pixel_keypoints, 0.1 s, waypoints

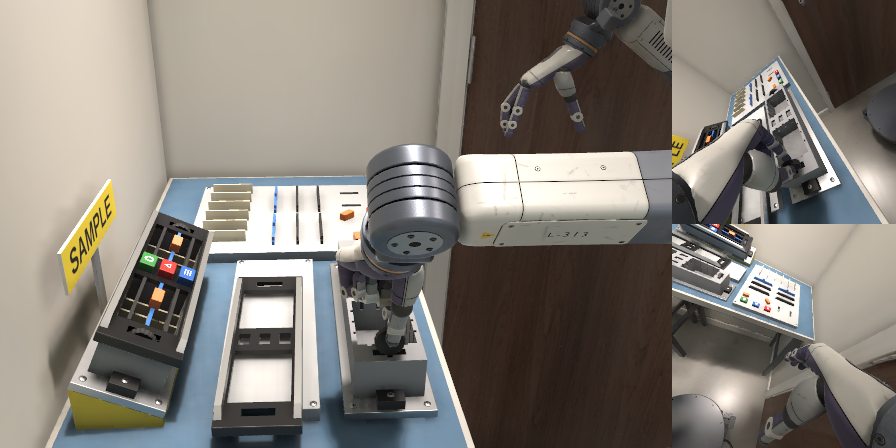R 357 -165 1110, 9 96 26, -97 2 24, 96, tips 15 -12 123, 21 106 124, 4 106 125, -13 107 122, -28 104 102. L 58 110 685, 0 89 45, 14 45 -88, 0, tips 15 -37 124, 17 -55 126, 7 -45 63, -10 -43 56, -22 -42 51. Base. Camera 470, 1 -90 -44

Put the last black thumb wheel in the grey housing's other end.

R705249501741354500671358501 L559505501556665498551644504t502487496i502513495m500500500r500500500l500500500 B500500500
